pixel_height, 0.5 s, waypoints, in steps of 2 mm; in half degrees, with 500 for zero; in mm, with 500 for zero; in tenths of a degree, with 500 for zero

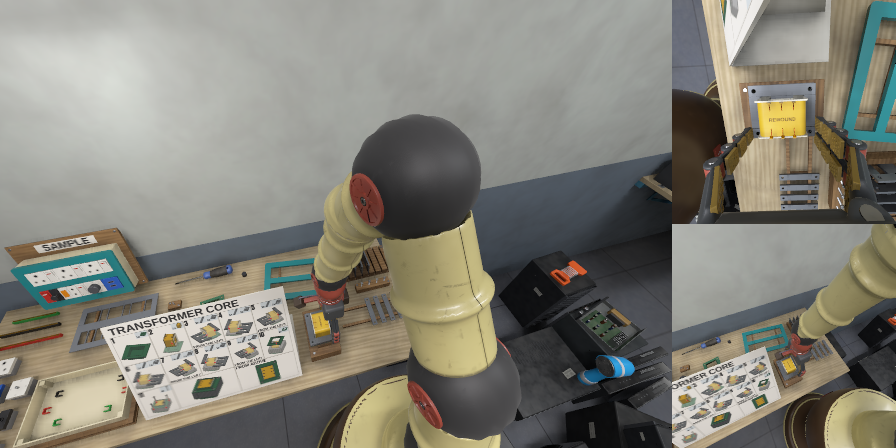R -13 823 331, 0 100 0, -25 0 97, 96. Base. Camera 1668, 0 75 66, 100 0 0

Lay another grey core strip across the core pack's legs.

R330321423500501500510 B500500500
